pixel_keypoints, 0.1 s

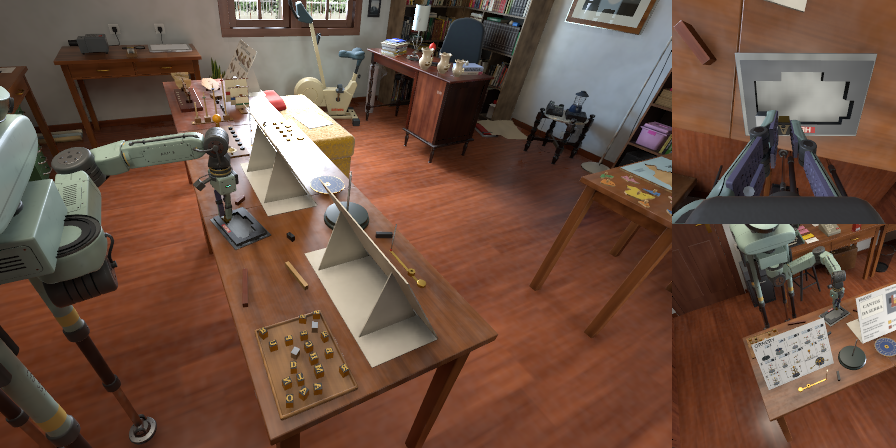R -359 -39 1153, -7 80 60, 63 50 -59, 14. Base. Camera 746, 6 -80 -60

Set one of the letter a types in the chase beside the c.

R386435502390480500392485505 B500500500
